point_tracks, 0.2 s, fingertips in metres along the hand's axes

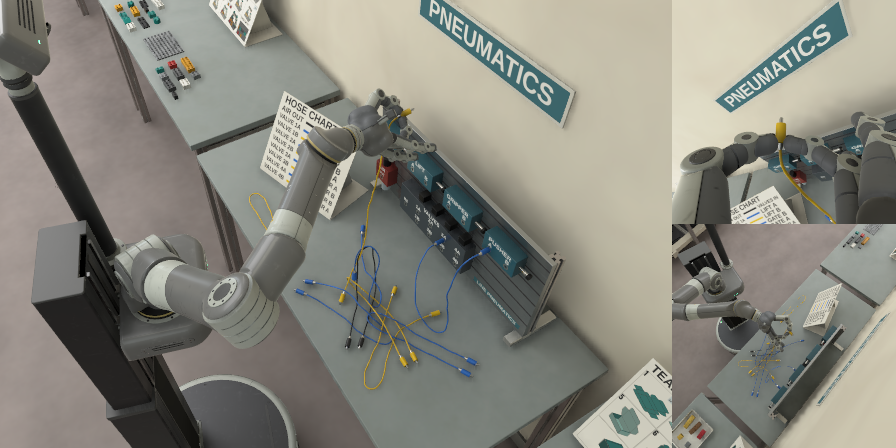R 157 -253 1397, 67 -37 64, 45 89 4, 5, tips 0 -19 159, 30 96 176, 0 9 161, -30 96 176. Base. Camera 1515, -2 -64 -76
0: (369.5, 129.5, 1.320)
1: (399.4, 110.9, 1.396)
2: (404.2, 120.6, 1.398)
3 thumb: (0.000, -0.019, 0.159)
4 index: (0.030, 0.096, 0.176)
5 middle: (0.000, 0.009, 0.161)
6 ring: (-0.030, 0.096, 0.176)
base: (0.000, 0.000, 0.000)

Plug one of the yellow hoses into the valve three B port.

0: (368.4, 105.0, 1.285)
1: (402.8, 90.0, 1.358)
2: (407.4, 97.2, 1.355)
3 thumb: (0.000, 0.003, 0.144)
4 index: (0.030, 0.095, 0.176)
5 middle: (0.000, -0.025, 0.133)
6 ring: (-0.030, 0.095, 0.176)
